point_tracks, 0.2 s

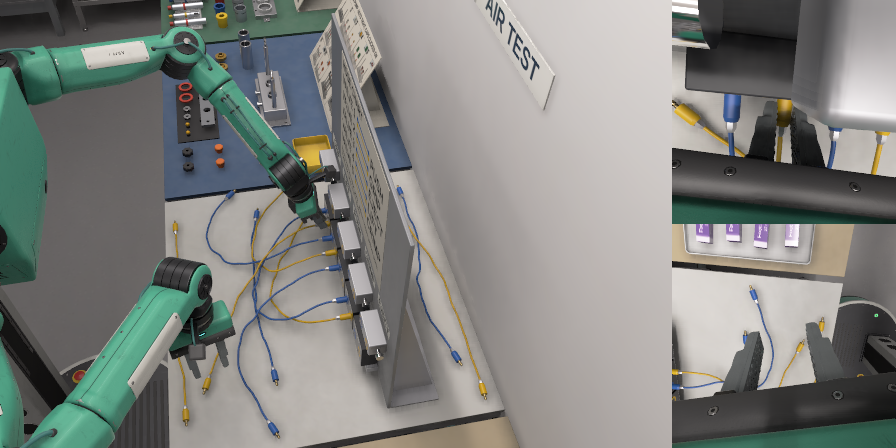R -223 249 1134, 8 76 65, -90 33 -28, 40. L -38 -7 1701, 39 57 72, 12 75 -65, 14. Base. Camera 1355, 0 -65 -76
0: (193.9, 318.6, 1.057)
1: (225.0, 356.9, 1.143)
2: (192.4, 370.4, 1.126)
10: (301.4, 193.0, 1.614)
11: (321.5, 225.0, 1.690)
12: (320.1, 215.5, 1.712)
base: (0.000, 0.000, 0.000)

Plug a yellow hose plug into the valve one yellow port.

0: (194.8, 318.5, 1.058)
1: (225.8, 356.8, 1.144)
2: (193.2, 370.3, 1.126)
10: (303.1, 192.2, 1.615)
11: (323.8, 221.9, 1.695)
12: (323.0, 216.3, 1.708)
